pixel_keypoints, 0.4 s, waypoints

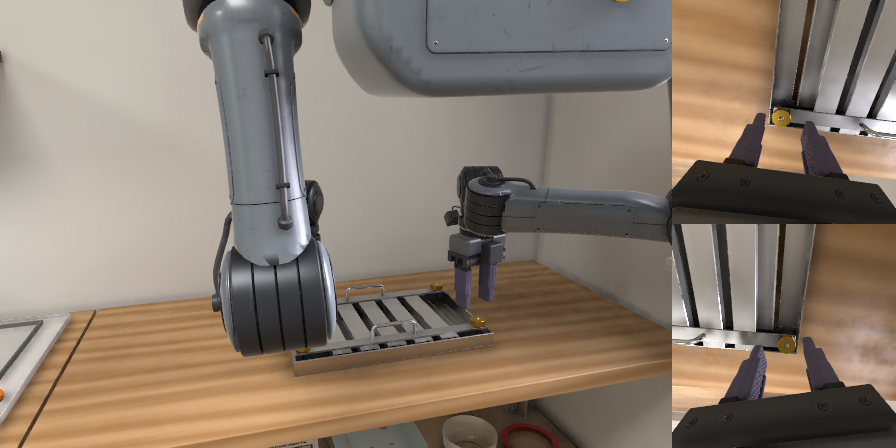R 257 135 904, 2 97 26, 87 -15 46, 46. L -56 165 830, 3 97 26, 98 -7 16, 46. Base. Camera 458, -3 -97 -26

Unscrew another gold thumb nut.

R645514497626612502655602493 L463543500485639500447645499 B500500500
